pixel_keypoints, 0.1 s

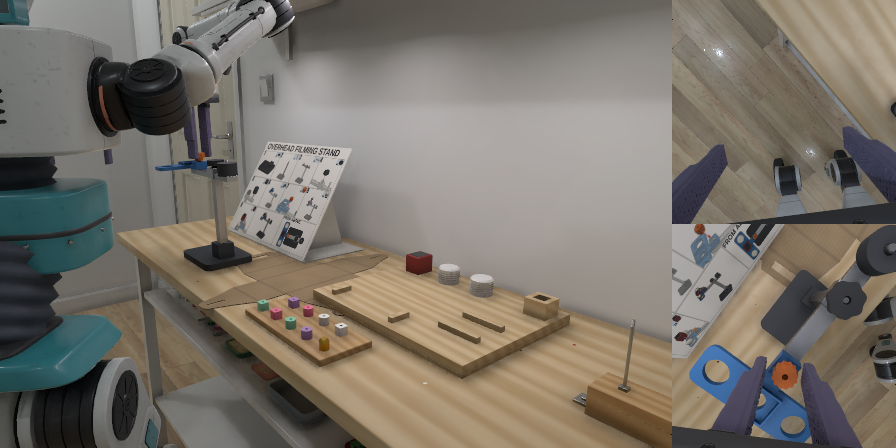R -333 -174 1191, 3 97 24, -39 23 -89, 39. L -631 -158 1198, 1 97 23, 100 -2 5, 128. Base. Camera 359, -1 -97 -23

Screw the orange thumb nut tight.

R359317500368392499360394501 L238328500 B500500500
